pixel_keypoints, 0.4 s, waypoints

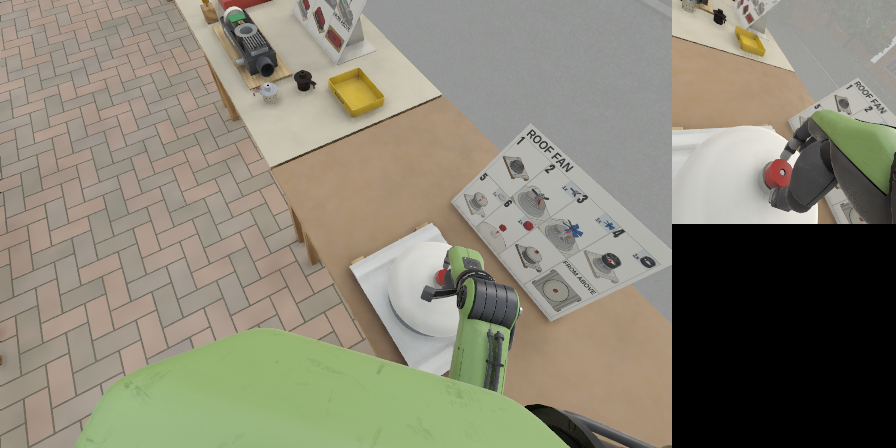R 241 116 708, 0 46 89, 28 -85 44, 23, tips 13 22 124, 17 75 126, 6 45 69, -10 41 62. Base. Camera 878, 0 -46 -89

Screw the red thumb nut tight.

R628547500608585506610570494t486514500i514485499m500500499r500500500
